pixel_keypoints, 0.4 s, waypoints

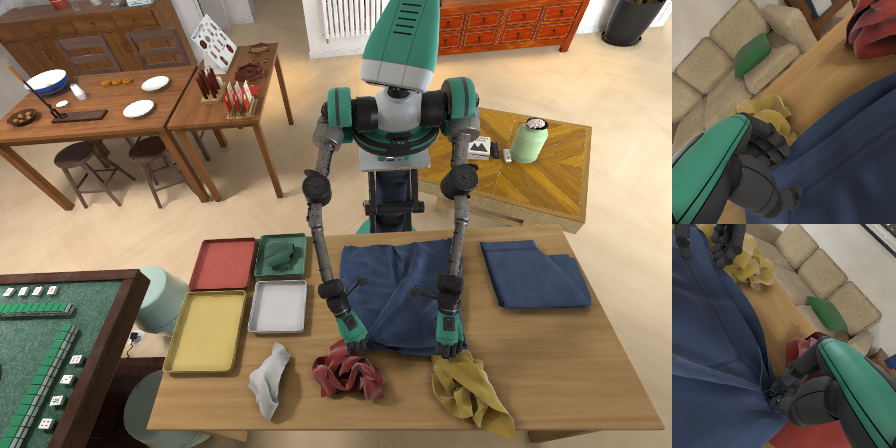R 84 387 1066, 18 71 68, 50 53 -69, 0, tips 14 37 125, 21 51 126, 6 52 127, -13 47 122, -28 49 110. L 328 381 1035, 8 65 75, 10 -76 64, 36, tips 15 -21 124, 21 -72 125, 4 -72 125, -13 -73 122, -28 -75 109. Base. Camera 1108, -9 -61 -79

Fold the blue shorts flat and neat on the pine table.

R519647500522669503527679497t506539480i498478489m499486493r500500500 L607653500600667496602686504t500493500i500506500m500507500r500507500l500507500 B500500500
